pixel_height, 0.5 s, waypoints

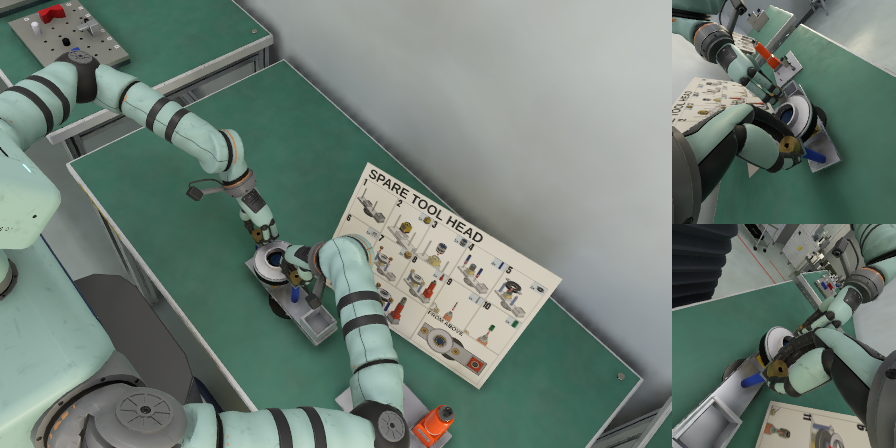R 14 945 497, 0 100 -1, -73 1 68, 19, tips 12 23 104, 20 55 105, 5 55 105. L -69 945 590, -1 100 1, -81 -1 58, 19, tips 12 -23 105, 20 -55 105, 5 -55 106. Base. Camera 1080, 8 83 55, 100 -10 0

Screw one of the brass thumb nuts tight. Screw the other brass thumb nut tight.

R296276134501609500485t502511497i499495499m500496499 L257234135498618500485t501488497i499504499m499506498 B500500500
